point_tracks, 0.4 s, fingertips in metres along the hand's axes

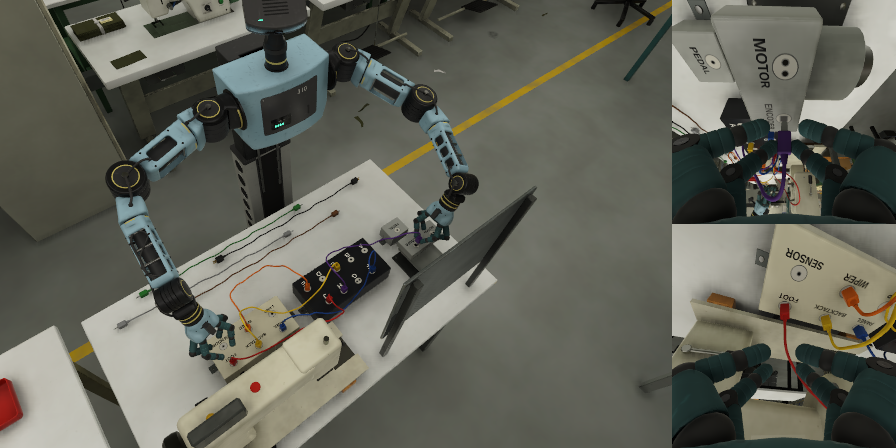R -306 329 1122, 36 72 59, 54 -68 50, 20, tips 19 -19 109, 19 18 108, -19 21 131, -19 -21 131. L 283 41 1368, -44 73 52, 62 67 -41, 24, tips 19 20 109, 19 -20 109, -19 -13 129, -19 14 130. Base. Camera 1306, 6 -55 -83
0: (196.0, 319.5, 1.052)
1: (215.7, 352.2, 1.112)
2: (225.9, 339.8, 1.132)
3 thumb: (0.019, -0.019, 0.109)
4 index: (0.019, 0.018, 0.108)
5 middle: (-0.019, 0.021, 0.131)
6 ring: (-0.019, -0.021, 0.131)
10: (443.1, 208.0, 1.305)
11: (426.5, 240.1, 1.359)
12: (417.1, 230.9, 1.376)
13 thumb: (0.019, 0.020, 0.109)
14 index: (0.019, -0.020, 0.109)
15 middle: (-0.019, -0.013, 0.129)
16 ring: (-0.019, 0.014, 0.130)
base: (0.000, 0.000, 0.000)

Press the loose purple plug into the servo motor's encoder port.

0: (196.0, 319.6, 1.052)
1: (215.7, 352.4, 1.112)
2: (225.9, 339.9, 1.133)
4 index: (0.019, 0.018, 0.109)
10: (442.7, 208.2, 1.306)
11: (426.2, 240.2, 1.360)
12: (416.9, 231.1, 1.377)
15 middle: (-0.019, 0.002, 0.123)
16 ring: (-0.019, -0.002, 0.123)
